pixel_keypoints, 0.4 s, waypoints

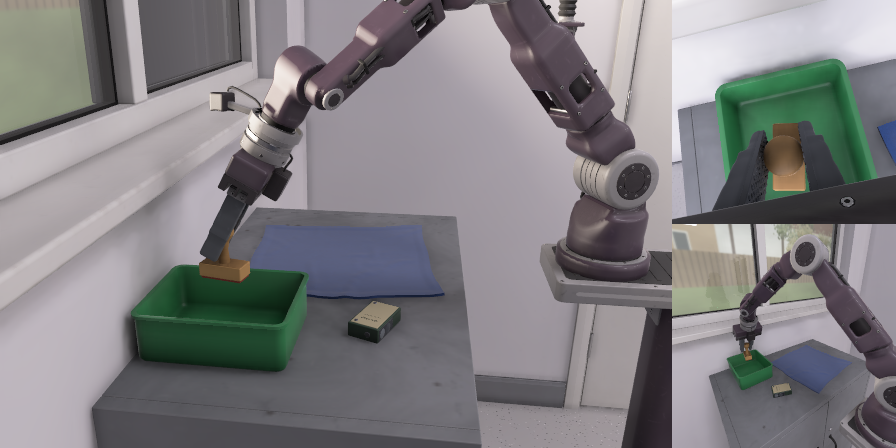R -160 27 839, -47 81 36, 14 -33 93, 28. Camera 455, 0 -94 -34

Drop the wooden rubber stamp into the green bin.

R419448513380561529385553498
